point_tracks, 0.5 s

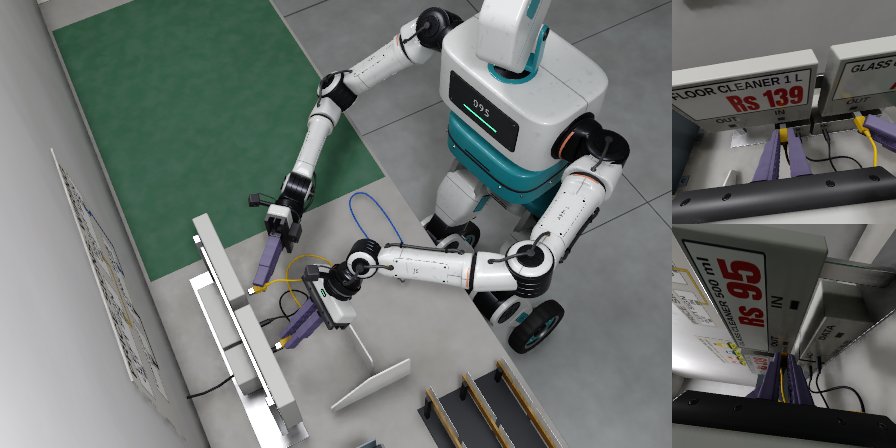R -164 129 1595, -28 83 -49, 8 53 85, 12. L -96 236 1511, -58 66 48, -43 -75 50, 14. Base. Camera 1522, -8 -53 -85
0: (277.1, 236.0, 1.654)
1: (258.3, 278.7, 1.582)
2: (260.7, 285.4, 1.608)
10: (321.9, 301.9, 1.454)
11: (285.3, 330.7, 1.519)
12: (291.9, 344.2, 1.502)
base: (0.000, 0.000, 0.000)

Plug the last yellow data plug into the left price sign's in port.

0: (276.9, 236.1, 1.654)
1: (258.6, 280.0, 1.586)
2: (260.1, 284.3, 1.604)
10: (318.7, 302.5, 1.450)
11: (285.1, 334.3, 1.514)
12: (289.1, 342.4, 1.504)
